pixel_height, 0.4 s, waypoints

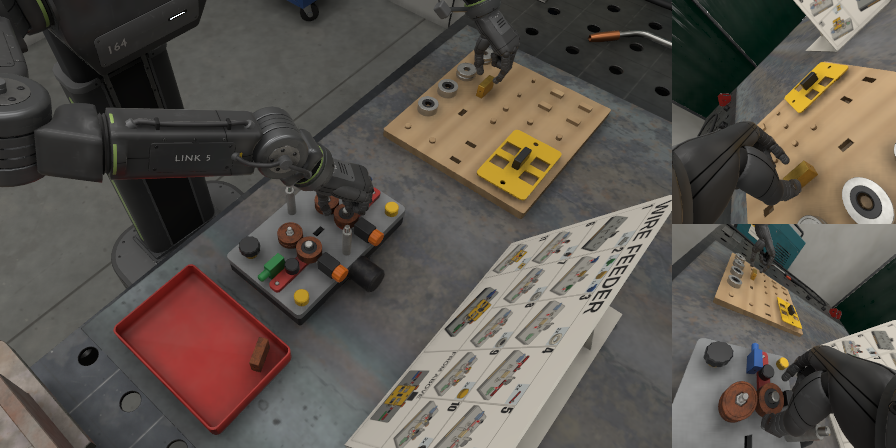R 14 686 517, 0 100 0, 97 0 23, 31, tips 13 10 105, 13 69 106, 5 37 62, -9 34 55, -18 33 50. L 290 711 850, -1 100 0, -75 -1 66, 13, tips 12 -22 105, 13 -57 105, 6 -37 62, -8 -34 56, -18 -33 50. Base. Camera 778, 0 82 58, 100 0 0

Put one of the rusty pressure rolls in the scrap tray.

R345212073500500500489t500508500i500493500m500500500r500500499l501500499 L486081048500500499489t500492500i501508500m499500500r500500500l500500500 B500500500
